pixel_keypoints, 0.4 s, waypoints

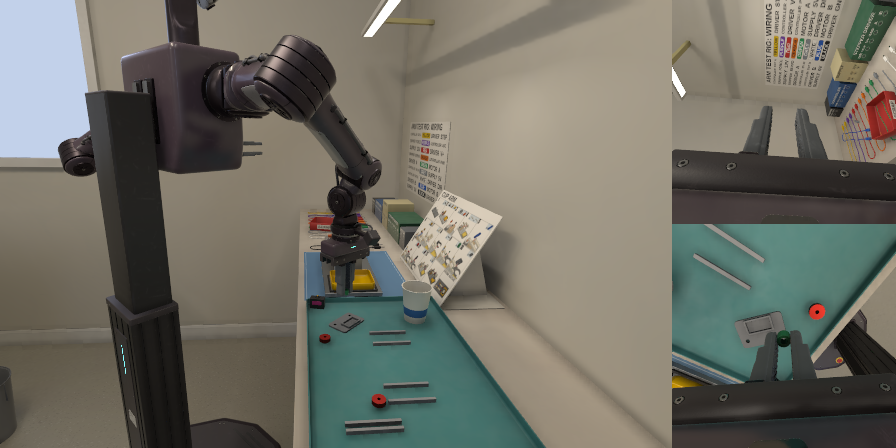R 20 149 855, -2 97 25, -75 15 -64, 13. L -293 -287 1404, 89 -11 44, -1 97 26, 24. Base. Camera 1349, 2 -97 -26

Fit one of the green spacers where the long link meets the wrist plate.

R504483654506545648500550651 L390387501422395501422377501 B500500500
